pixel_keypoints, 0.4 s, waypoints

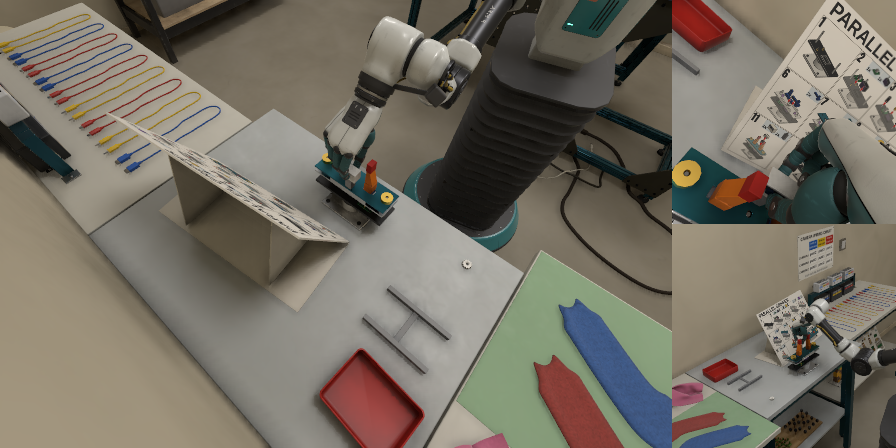R 32 -110 618, -2 49 87, -65 65 -39, 6, tips 15 33 124, 16 64 125, 7 44 72, -10 40 64, -21 39 58. Base. Camera 630, 2 -50 -87

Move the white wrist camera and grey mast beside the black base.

R520342487518409487512418490t501513496i502488496m500500496r500500496l501501496 B500500500
